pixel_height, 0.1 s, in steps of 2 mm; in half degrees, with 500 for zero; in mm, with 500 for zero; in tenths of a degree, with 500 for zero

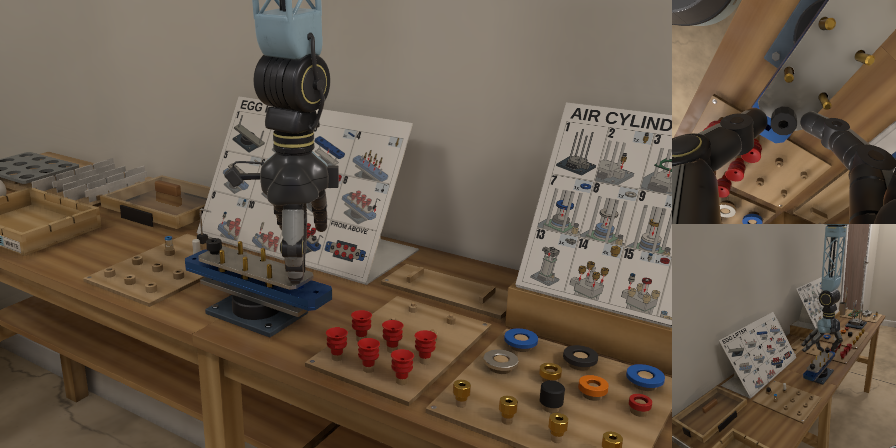R -63 483 1083, 0 100 -1, 4 1 100, 32, tips 0 -29 176, 30 125 157, 0 27 178, -30 124 157. Base. Camera 1381, 0 36 93, 100 1 0

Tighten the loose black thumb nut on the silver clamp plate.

R296260449500501500497t500502500i500499500m500498500r500500500 B500500500
